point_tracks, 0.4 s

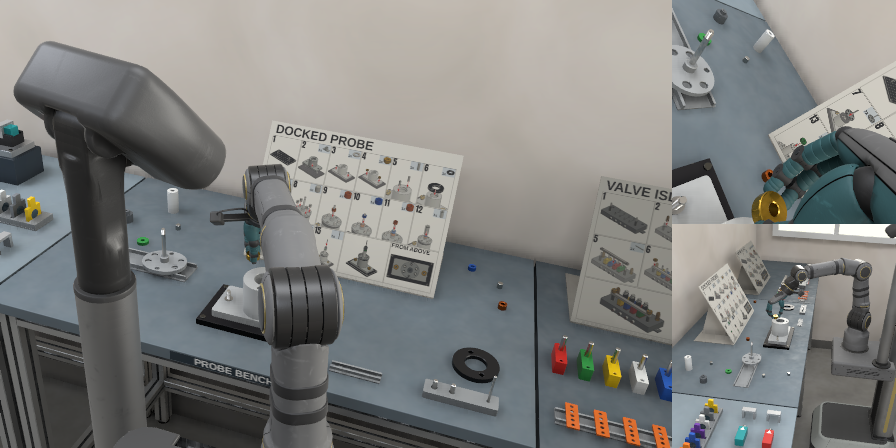R -152 53 1146, -9 87 48, -14 -49 86, 17, tips 12 22 104, 21 52 105, 5 52 105. Base. Camera 1592, 9 -87 -48
0: (254.0, 193.1, 1.088)
1: (252.6, 257.1, 1.130)
2: (252.0, 246.4, 1.162)
3: (0.012, 0.022, 0.104)
4: (0.021, 0.052, 0.105)
5: (0.005, 0.052, 0.105)
base: (0.000, 0.000, 0.000)

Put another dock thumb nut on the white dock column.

0: (225.7, 218.5, 1.104)
1: (225.5, 278.3, 1.153)
2: (224.6, 271.4, 1.172)
3: (0.013, 0.039, 0.099)
4: (0.019, 0.044, 0.102)
5: (0.005, 0.044, 0.102)
